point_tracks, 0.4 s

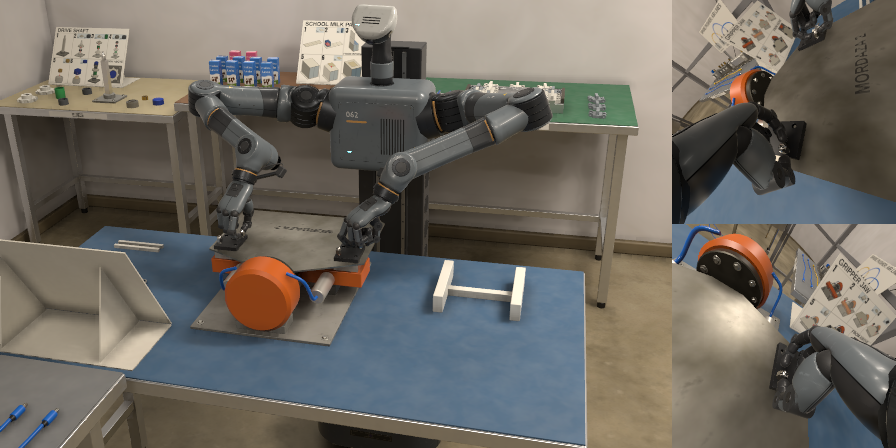R -246 30 2041, 2 90 44, -50 39 -78, 8, tips 17 29 108, 25 63 109, 6 44 74, -13 40 66. L 62 57 1961, 3 91 42, 90 -21 38, 9, tips 17 -28 108, 26 -64 109, 6 -44 68, -13 -41 61. Base. Camera 990, -3 -91 -41
0: (235.0, 191.7, 1.989)
1: (241.9, 232.5, 2.052)
2: (235.3, 237.0, 2.030)
3: (0.017, 0.029, 0.108)
4: (0.025, 0.063, 0.109)
5: (0.006, 0.044, 0.074)
6: (-0.013, 0.040, 0.066)
10: (359.0, 201.3, 1.911)
11: (365.4, 245.0, 1.967)
12: (354.8, 247.6, 1.956)
13: (0.017, -0.028, 0.108)
14: (0.026, -0.064, 0.109)
15: (0.006, -0.044, 0.068)
16: (-0.013, -0.041, 0.061)
base: (0.000, 0.000, 0.000)

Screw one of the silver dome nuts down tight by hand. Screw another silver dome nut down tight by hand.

0: (234.9, 192.5, 1.988)
1: (239.2, 233.2, 2.052)
2: (238.4, 238.1, 2.027)
5: (0.006, 0.044, 0.075)
6: (-0.013, 0.040, 0.067)
10: (359.7, 201.3, 1.912)
11: (362.2, 243.9, 1.973)
12: (358.3, 248.9, 1.949)
13: (0.017, -0.029, 0.108)
14: (0.025, -0.064, 0.109)
15: (0.006, -0.044, 0.074)
16: (-0.013, -0.040, 0.066)
base: (0.000, 0.000, 0.001)
